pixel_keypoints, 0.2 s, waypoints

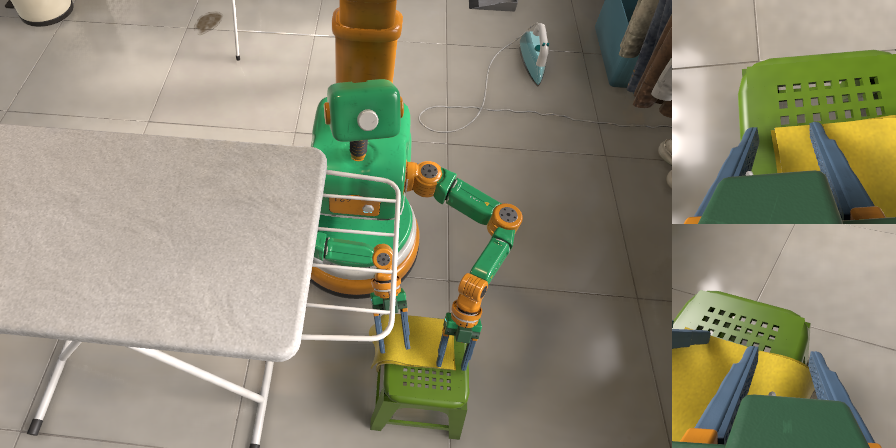R 143 298 1304, 14 97 20, -99 15 -2, 50. L 288 346 1326, -11 88 46, -99 -14 2, 50. Camera 1574, -1 -55 -84

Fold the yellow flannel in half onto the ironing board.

R551611500 L625649504
